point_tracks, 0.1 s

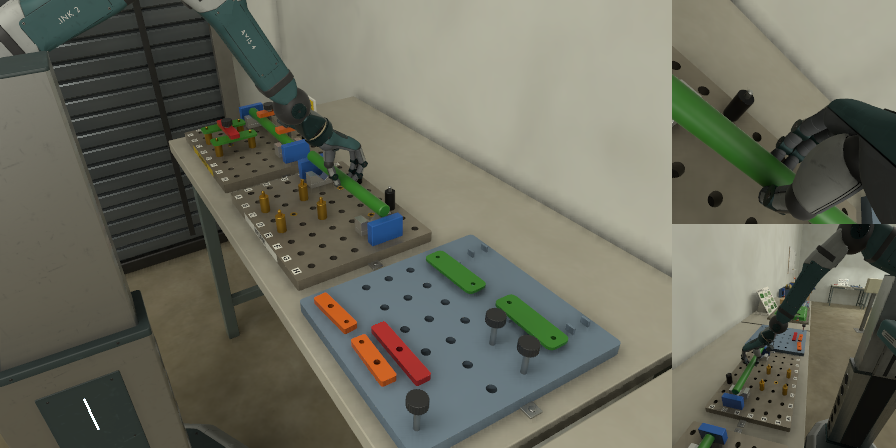R 20 -105 1238, 7 83 55, 89 -30 35, 23, tips 14 28 124, 24 65 125, 6 66 125. Base. Camera 1529, -6 -84 -54
0: (340.2, 129.1, 1.173)
1: (335.3, 180.1, 1.231)
2: (351.6, 175.0, 1.246)
3: (0.014, 0.028, 0.124)
4: (0.024, 0.065, 0.125)
5: (0.006, 0.066, 0.125)
base: (0.000, 0.000, 0.000)

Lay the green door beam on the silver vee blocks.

0: (340.4, 132.1, 1.177)
1: (338.4, 181.9, 1.237)
2: (349.0, 178.6, 1.247)
3: (0.015, 0.047, 0.119)
4: (0.022, 0.055, 0.122)
5: (0.006, 0.058, 0.121)
